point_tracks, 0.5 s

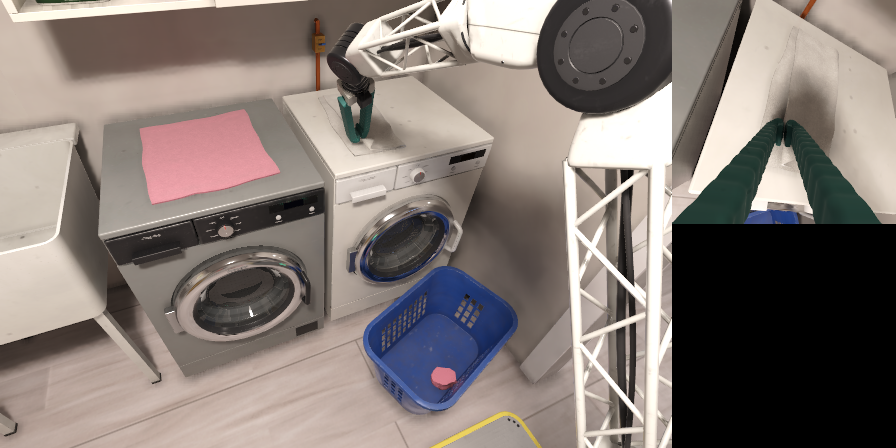R 69 -294 1182, 7 15 99, 85 -53 2, 1. Camera 1518, 3 -71 -70
0: (356.0, 114.6, 1.064)
1: (353.9, 132.8, 1.182)
2: (359.4, 129.4, 1.183)

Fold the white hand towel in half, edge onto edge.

0: (353.5, 117.0, 1.066)
1: (353.0, 134.3, 1.185)
2: (358.2, 130.9, 1.184)
